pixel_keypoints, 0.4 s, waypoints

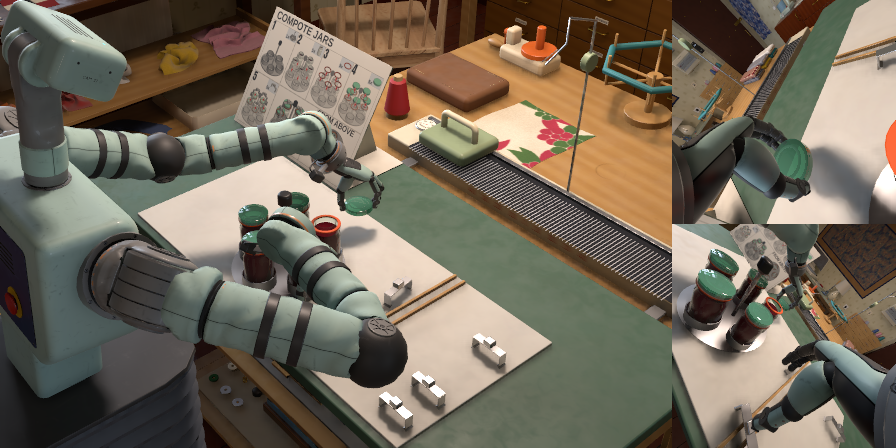R -37 105 1627, 1 80 60, 51 -52 68, 73, tips 13 -3 105, 18 82 105, 3 82 105. L 47 -41 1927, 1 80 60, -98 13 -15, 52, tips 13 -7 104, 18 -72 105, 3 -72 105. Base. Camera 1195, -1 -80 -60

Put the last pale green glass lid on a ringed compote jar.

R521551470504656472539610471t500500500i500500500m500500500 L505381455490461456518455457t501483498i500510499m500507499 B500500500
